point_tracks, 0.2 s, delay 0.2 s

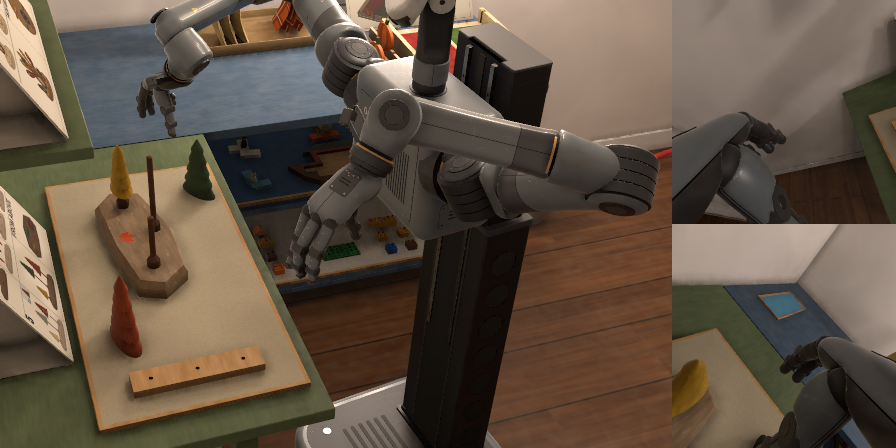R -375 -220 2071, -6 81 58, -63 -48 61, 83, tips 17 -3 124, 28 96 125, 6 97 124, -13 40 66. L -14 36 1433, -5 81 59, 72 -38 58, 96, tips 17 13 122, 29 -106 123, 6 -107 125, -18 -107 121. Camera 1297, 5 -80 -59
0: (155.3, 68.0, 2.001)
1: (170.9, 129.5, 2.039)
2: (145.5, 109.1, 2.102)
3: (0.017, -0.003, 0.124)
4: (0.028, 0.096, 0.125)
5: (0.006, 0.097, 0.124)
6: (-0.013, 0.040, 0.066)
10: (329.6, 179.4, 1.362)
11: (353.8, 232.3, 1.467)
12: (296.2, 263.5, 1.399)
13: (0.017, 0.013, 0.122)
14: (0.029, -0.106, 0.123)
15: (0.006, -0.107, 0.125)
16: (-0.018, -0.107, 0.121)

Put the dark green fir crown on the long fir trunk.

0: (165.7, 67.8, 2.016)
1: (174.5, 130.4, 2.049)
2: (162.3, 106.7, 2.125)
4: (0.029, 0.096, 0.125)
10: (329.6, 179.5, 1.362)
11: (353.8, 232.4, 1.466)
12: (296.1, 263.5, 1.399)
